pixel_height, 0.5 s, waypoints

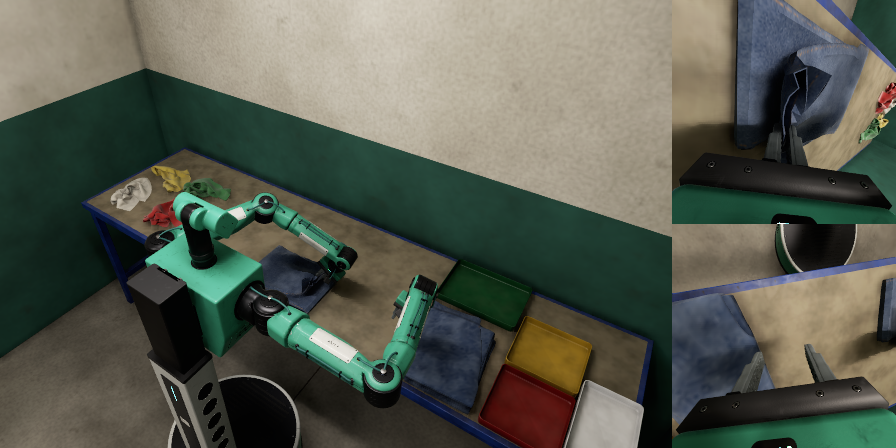R 236 1298 1058, -21 97 14, -79 -26 55, 60. L -67 1394 1380, -51 79 34, -65 -61 45, 8. Base. Camera 1470, 0 63 78, 100 0 0

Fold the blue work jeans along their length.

R402320172 L320277064504501503497 B500500500
